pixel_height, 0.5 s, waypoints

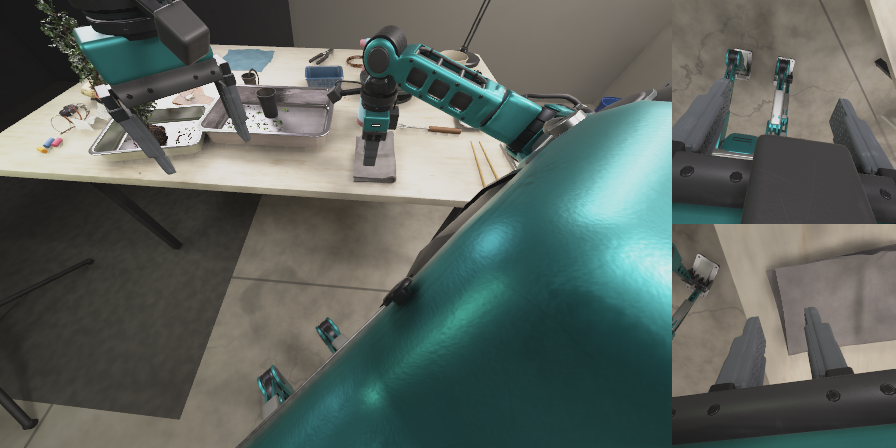R 82 357 450, 0 100 0, 10 0 100, 37. L -174 186 256, 0 100 0, 77 0 64, 94. Camera 442, 0 83 56, 100 0 0

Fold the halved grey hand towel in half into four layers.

R375175017515500499500
